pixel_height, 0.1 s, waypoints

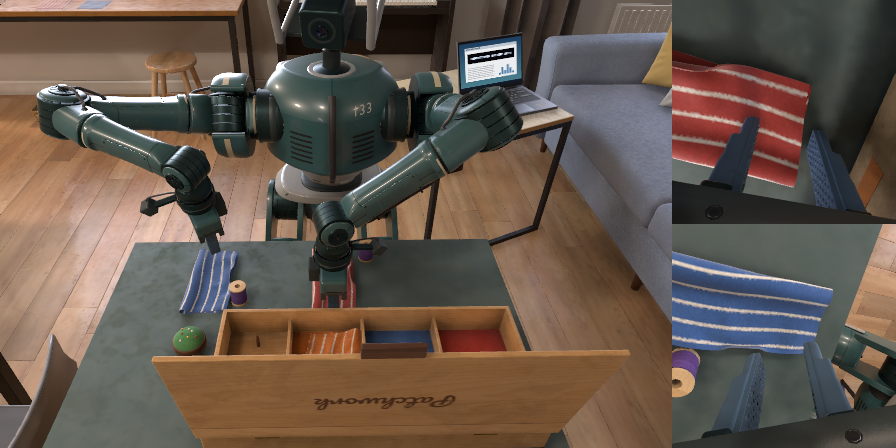R -250 654 776, 0 97 26, -46 -23 86, 32. L -3 731 684, 0 100 9, 2 9 -100, 40. Base. Camera 746, 0 62 79, 100 0 0

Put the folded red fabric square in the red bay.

R203248095493517504500 L333301012501501500501 B500500500
